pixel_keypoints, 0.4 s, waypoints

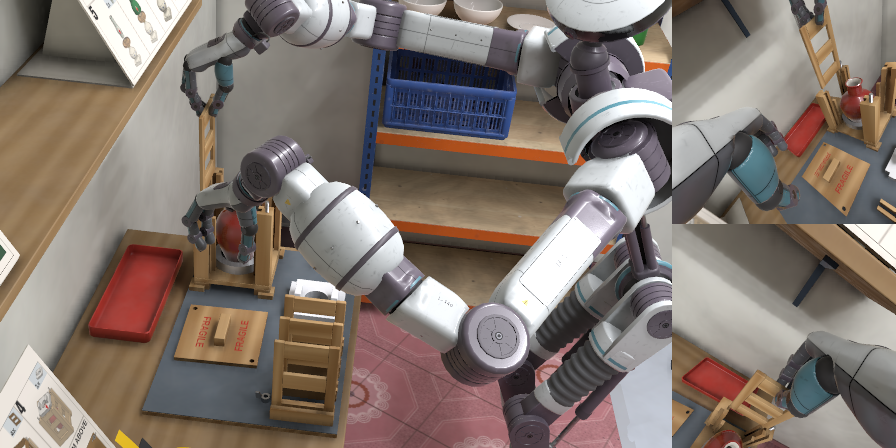R -266 -240 1818, -12 82 56, -99 -15 1, 3, tips 22 45 153, 30 68 155, 6 68 155. L -204 40 1622, -7 82 56, 85 35 -40, 63, tips 22 -16 153, 30 -99 154, 6 -100 155. Base. Camera 1259, 7 -83 -56

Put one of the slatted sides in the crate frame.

R374249503375330503367328503t501514495i500490496m500495498 L389448500406542501372520499i500500500m500500500
